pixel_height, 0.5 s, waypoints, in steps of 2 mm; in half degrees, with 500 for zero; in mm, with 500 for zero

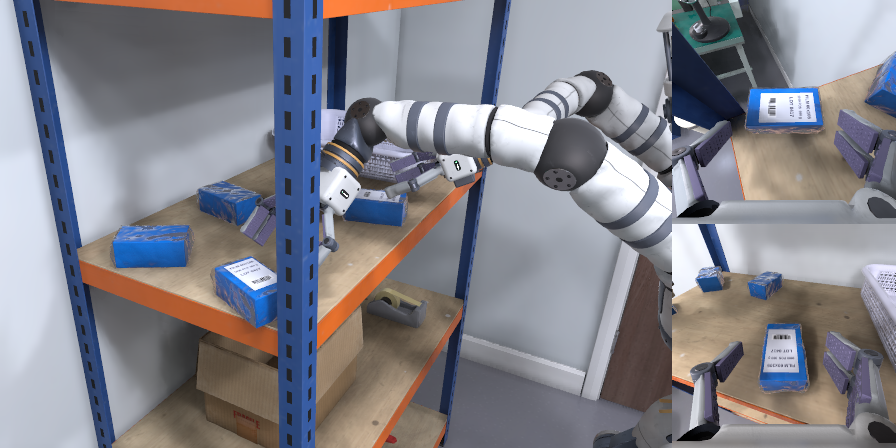R 118 361 984, -87 46 19, 21 0 98, 99. L -71 373 704, -54 72 -44, -64 0 77, 120. Camera 1385, 1 42 91, 100 -3 0

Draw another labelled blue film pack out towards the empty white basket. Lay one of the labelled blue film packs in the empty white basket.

R377198492 L258284488500500500501
